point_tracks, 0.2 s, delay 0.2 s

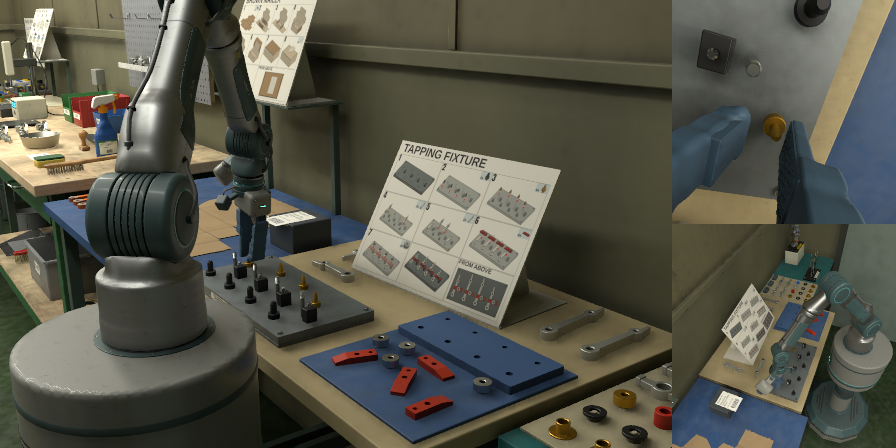R -188 58 1645, -5 92 39, -54 -35 76, 26. Base. Camera 560, -3 -96 -28
0: (247.5, 197.8, 1.598)
1: (251.9, 254.4, 1.627)
2: (242.1, 246.2, 1.662)
base: (0.000, 0.000, 0.000)

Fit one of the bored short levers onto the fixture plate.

0: (267.3, 179.3, 1.615)
1: (274.3, 238.0, 1.633)
2: (258.6, 226.3, 1.688)
